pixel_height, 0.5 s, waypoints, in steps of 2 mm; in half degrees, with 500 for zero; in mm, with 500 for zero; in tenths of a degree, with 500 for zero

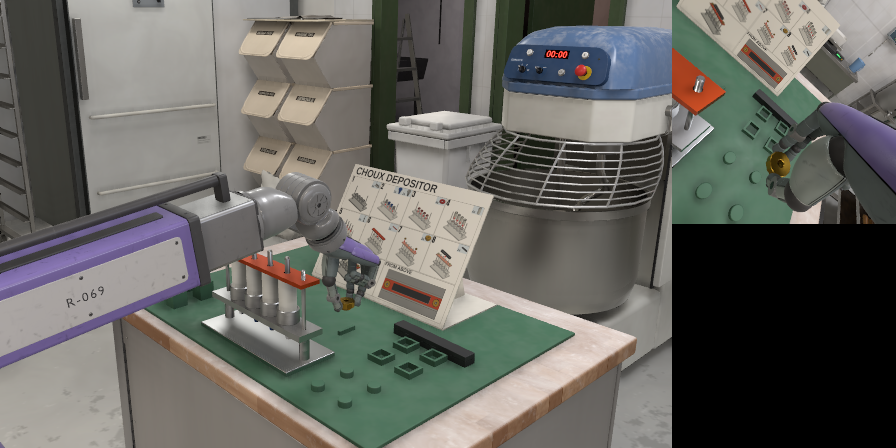R 17 468 1076, -1 100 0, 71 1 71, 22, tips 14 28 122, 24 65 123, 6 65 123, -8 28 64, -17 31 57. Base. Camera 1550, 0 30 95, 100 0 0

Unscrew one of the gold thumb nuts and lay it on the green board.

R344360484500506499485t500515495i499491498m499490497r500500499l500500501 B500500500
